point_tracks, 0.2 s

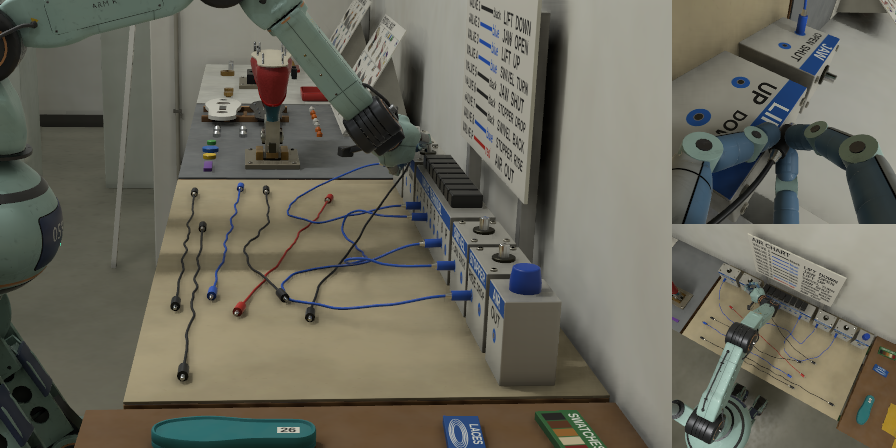R 134 -138 2092, 30 11 95, 31 -95 1, 8, tips 0 -12 146, 8 5 145, -11 9 146. Base. Camera 1344, 2 -96 -28
0: (390.7, 137.7, 1.979)
1: (404.5, 156.3, 2.092)
2: (409.1, 142.1, 2.093)
3: (0.000, -0.012, 0.146)
4: (0.008, 0.005, 0.145)
5: (-0.011, 0.009, 0.146)
base: (0.000, 0.000, 0.000)

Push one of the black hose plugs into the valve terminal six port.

0: (391.1, 140.3, 1.981)
1: (405.5, 157.5, 2.094)
2: (408.7, 147.3, 2.095)
3: (0.000, -0.007, 0.144)
4: (-0.001, 0.001, 0.140)
5: (-0.001, 0.001, 0.140)
